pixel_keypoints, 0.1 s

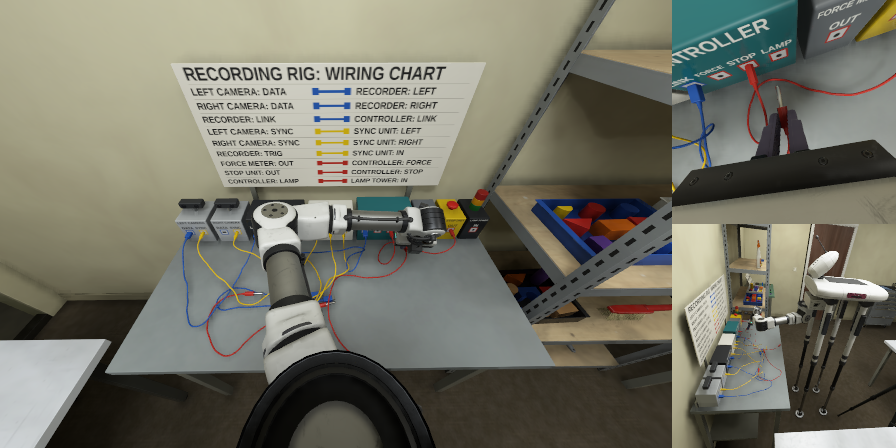R 235 73 753, 3 34 94, 100 5 -5, 12. Base. Head 0 46. Camera 671, 0 -70 -72

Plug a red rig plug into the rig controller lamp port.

R581511533567528527572527529 B500500500 E501500
